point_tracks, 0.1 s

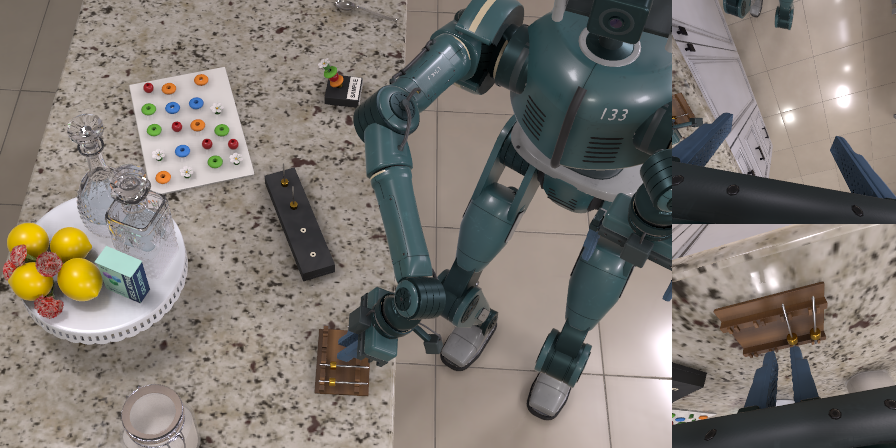R 17 204 1637, -52 45 73, -7 83 -56, 16. L 406 65 1379, 0 57 83, 84 45 -31, 110. Base. Camera 1526, 0 -56 -83
0: (386.1, 319.7, 1.550)
1: (346.1, 337.6, 1.647)
2: (344.7, 356.9, 1.627)
10: (651.3, 220.5, 1.280)
11: (672.5, 291.8, 1.359)
12: (585.3, 248.1, 1.399)
base: (0.000, 0.000, 0.000)

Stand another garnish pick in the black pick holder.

0: (391.6, 328.2, 1.553)
1: (347.8, 345.2, 1.646)
2: (346.7, 364.6, 1.626)
10: (651.2, 220.3, 1.280)
11: (672.4, 291.6, 1.359)
12: (585.2, 247.9, 1.399)
